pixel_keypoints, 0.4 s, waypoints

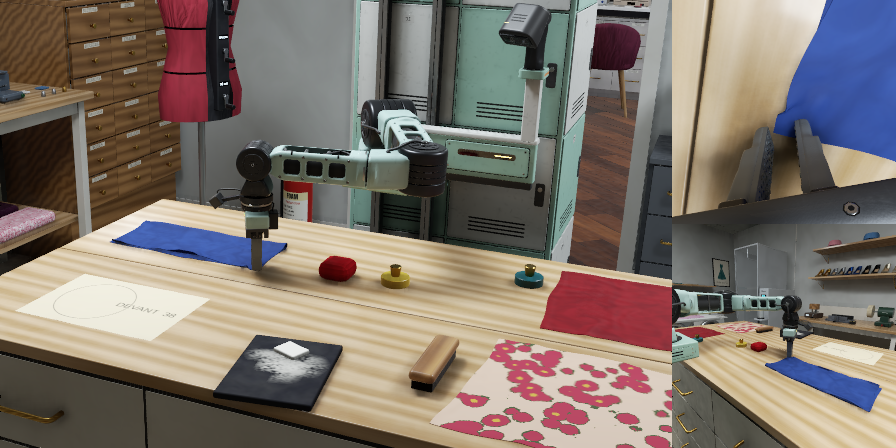R -169 81 1965, -3 95 31, -12 -32 94, 20. Camera 724, 3 -95 -32

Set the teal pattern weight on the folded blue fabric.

R421459496423546493420534498
